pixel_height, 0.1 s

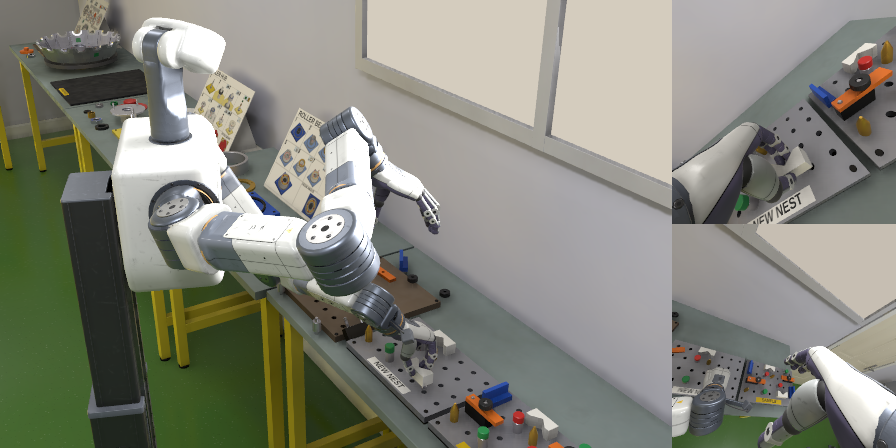R 115 672 1344, 0 100 0, 99 0 16, 96, tips 15 -12 123, 21 106 124, 4 106 125, -13 107 122, -28 104 102. L 173 1073 1445, 3 100 2, -87 4 -49, 15, tips 15 -32 124, 23 -61 125, 6 -62 125, -10 -43 56, -22 -42 51. Base. Camera 1126, 0 44 90, 100 1 0

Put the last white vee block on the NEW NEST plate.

R399224454 L417369049500499500485t501487496i499506497m500506498r500500500l500500500 B500500500
